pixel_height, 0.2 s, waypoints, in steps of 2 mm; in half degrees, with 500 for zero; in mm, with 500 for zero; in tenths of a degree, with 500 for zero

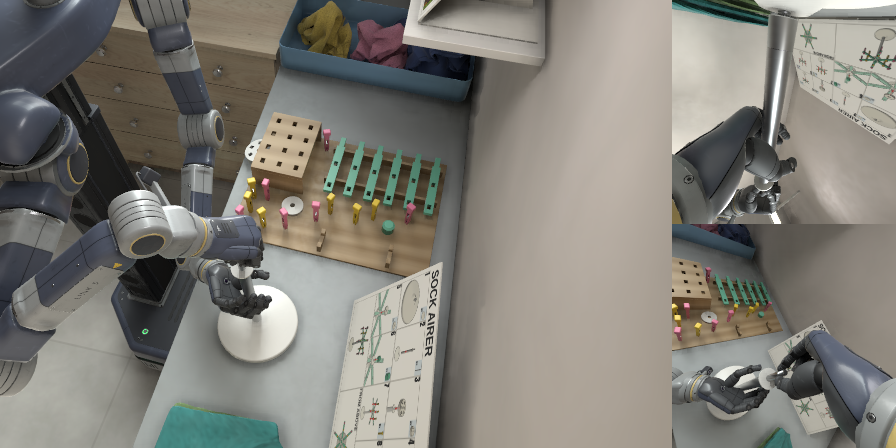R -140 776 399, -1 100 0, 90 1 44, 0, tips 12 35 124, 16 55 126, 7 44 74, -10 41 65, -22 40 59. L -112 913 399, 75 -66 -6, -6 -15 99, 29, tips 15 -25 124, 21 -69 125, 4 -69 125, -13 -69 122, -27 -72 109. Base. Camera 1893, 3 86 51, 100 -3 0

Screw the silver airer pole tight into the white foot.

R239255558500501500508t497495500i505505500m500500500r500500500l500500500 L263287490500500501499t500500500i500500500m500500500r500500500l500500500 B501500500
